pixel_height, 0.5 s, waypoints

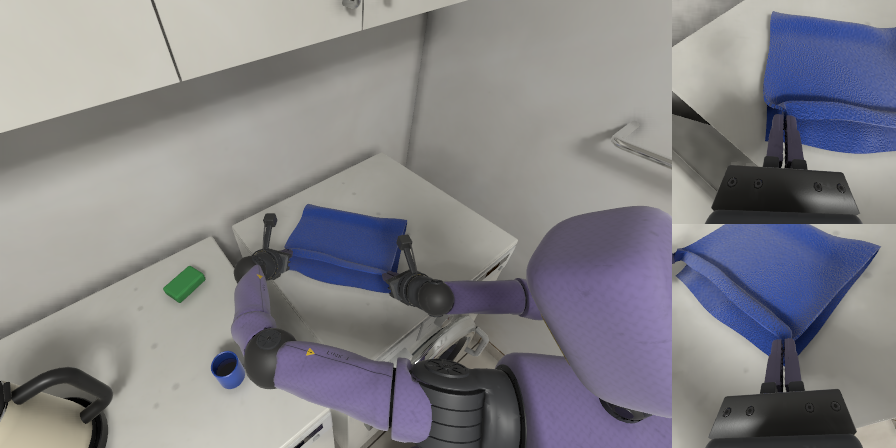R 107 657 463, -35 61 71, 89 0 45, 2. L -141 658 537, 25 61 75, 95 0 -32, 3. Camera 707, -2 72 70, 100 3 0

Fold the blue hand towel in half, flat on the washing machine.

R388276048500500500498 L286254048500501500497
